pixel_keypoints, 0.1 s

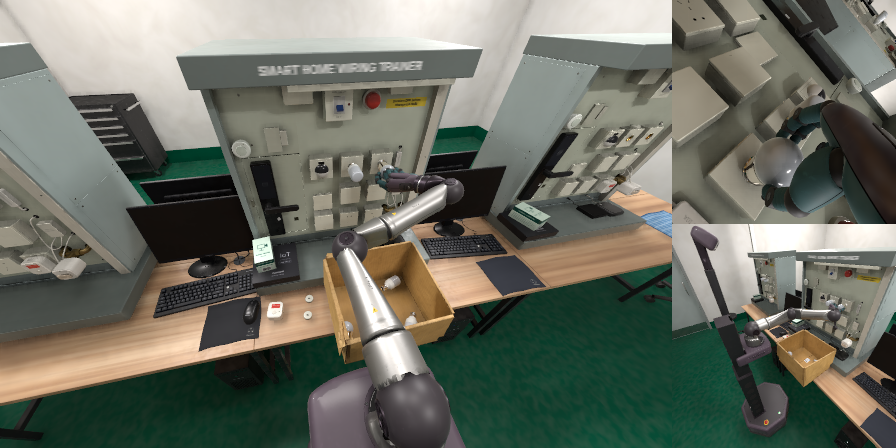R 197 -189 836, -20 -67 71, -94 33 5, 50, tips 15 15 124, 24 81 125, 6 81 125, -10 40 64, -21 39 58. Base. Head -12 43. Camera 949, 0 -73 -68

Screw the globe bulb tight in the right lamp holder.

R564450500557425514545421486t502513498i499491499m500490498r500500498l501501498
